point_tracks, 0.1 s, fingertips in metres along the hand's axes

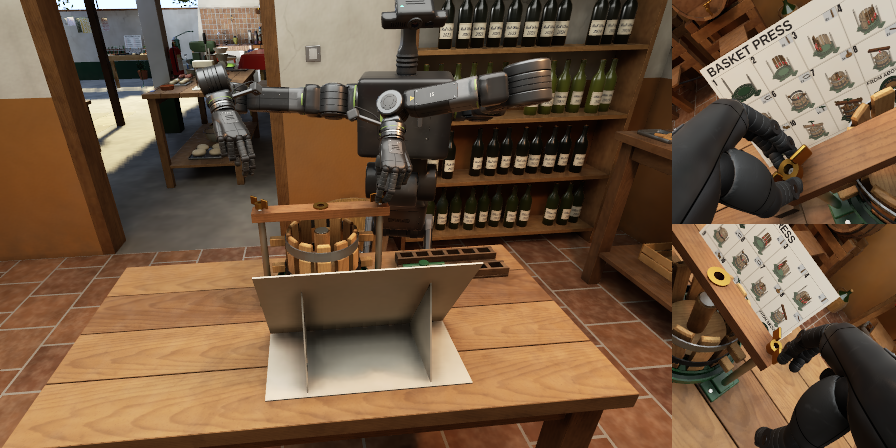R -235 -146 1008, 2 89 45, 50 38 -77, 66, tips 15 6 124, 23 87 126, 6 87 125, -10 40 66, -22 39 59. L 110 -70 983, -16 89 42, -13 -44 89, 13, tips 15 -31 124, 24 -58 126, 6 -60 125, -10 -43 56, -22 -42 51. Base. Camera 664, -2 -89 -45
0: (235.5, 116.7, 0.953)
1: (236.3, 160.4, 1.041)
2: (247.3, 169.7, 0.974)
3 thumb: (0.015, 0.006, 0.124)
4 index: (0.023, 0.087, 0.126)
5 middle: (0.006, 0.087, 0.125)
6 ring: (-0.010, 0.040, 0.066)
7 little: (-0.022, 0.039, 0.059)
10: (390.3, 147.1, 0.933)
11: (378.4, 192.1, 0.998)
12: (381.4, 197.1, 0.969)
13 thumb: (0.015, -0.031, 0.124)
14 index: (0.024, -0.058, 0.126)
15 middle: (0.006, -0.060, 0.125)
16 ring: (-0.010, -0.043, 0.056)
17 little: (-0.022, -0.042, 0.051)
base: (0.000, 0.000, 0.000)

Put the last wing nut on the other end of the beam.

0: (235.8, 116.6, 0.953)
1: (236.5, 160.3, 1.041)
2: (247.4, 169.6, 0.975)
4 index: (0.024, 0.088, 0.125)
5 middle: (0.007, 0.088, 0.125)
6 ring: (-0.010, 0.041, 0.066)
7 little: (-0.021, 0.039, 0.059)
10: (389.8, 147.2, 0.936)
11: (378.6, 193.0, 0.996)
12: (380.4, 196.1, 0.978)
13 thumb: (0.016, -0.049, 0.118)
14 index: (0.021, -0.046, 0.121)
15 middle: (0.006, -0.052, 0.121)
